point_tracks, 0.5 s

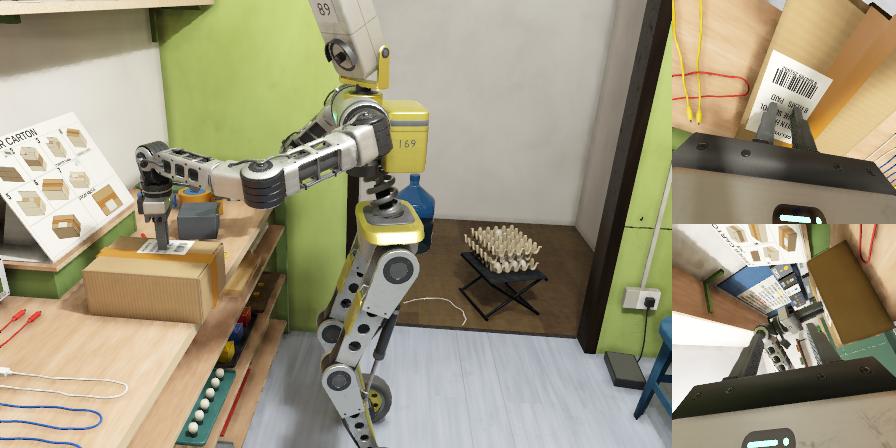R -281 -103 1487, -74 18 -65, 10 98 17, 60. L -407 43 1316, -1 92 38, 12 38 -92, 20. Base. Camera 675, 1 -92 -38
0: (266.2, 178.4, 1.565)
1: (227.5, 169.2, 1.480)
2: (231.4, 199.2, 1.494)
10: (156.8, 193.2, 1.270)
11: (161.0, 244.9, 1.298)
12: (163.8, 237.9, 1.335)
base: (0.000, 0.000, 0.000)

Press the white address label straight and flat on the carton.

0: (265.9, 178.5, 1.565)
1: (227.2, 169.4, 1.480)
2: (231.1, 199.3, 1.493)
10: (144.2, 194.3, 1.275)
11: (148.4, 245.8, 1.302)
12: (151.6, 238.8, 1.339)
